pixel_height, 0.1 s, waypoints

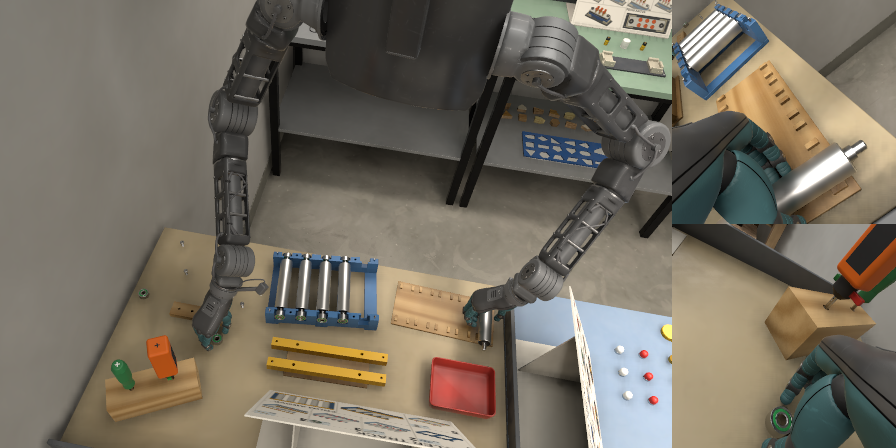R -217 1196 600, 0 100 1, -57 1 -82, 23, tips 15 20 124, 15 73 125, 6 43 74, -10 40 66. L 454 1185 677, 20 98 -5, 96 -20 -22, 40, tips 15 -19 124, 21 -74 125, 4 -74 125, -13 -75 122. Base. Camera 1211, 5 78 63, 100 -6 0

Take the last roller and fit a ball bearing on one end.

R217337015500501500499t500502500i500497500m500500500r500500500 L485315026501500501499t500498500i500502500m500502500r500502500 B500500500
